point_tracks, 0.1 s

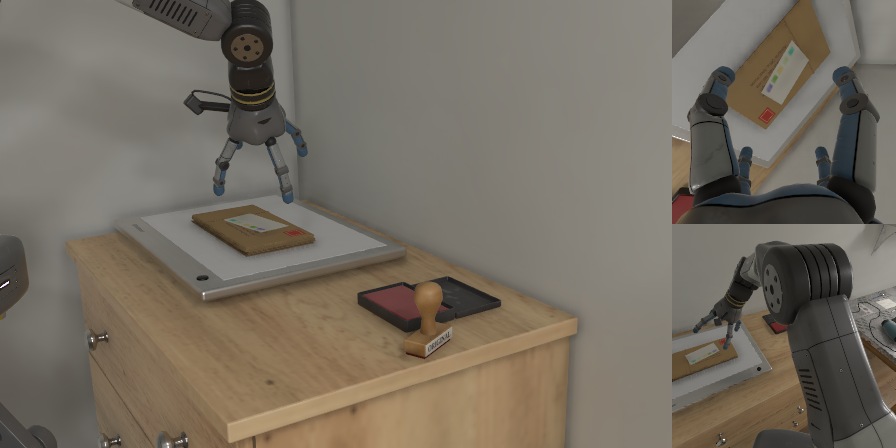R -108 -81 1177, 2 69 72, 82 -42 38, 126, tips 0 -70 123, 70 0 124, 0 69 124, -70 0 124. Camera 385, -3 -96 -28
0: (253.2, 101.3, 1.090)
1: (216.6, 187.7, 1.149)
2: (302.7, 147.8, 1.205)
3: (0.000, -0.070, 0.123)
4: (0.070, 0.000, 0.124)
5: (0.000, 0.069, 0.124)
6: (-0.070, 0.000, 0.124)

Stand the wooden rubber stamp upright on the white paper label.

0: (258.3, 103.8, 1.061)
1: (229.8, 188.6, 1.128)
2: (306.8, 154.0, 1.169)
3: (0.000, -0.058, 0.123)
4: (0.059, 0.000, 0.124)
5: (0.000, 0.058, 0.124)
6: (-0.059, 0.000, 0.124)
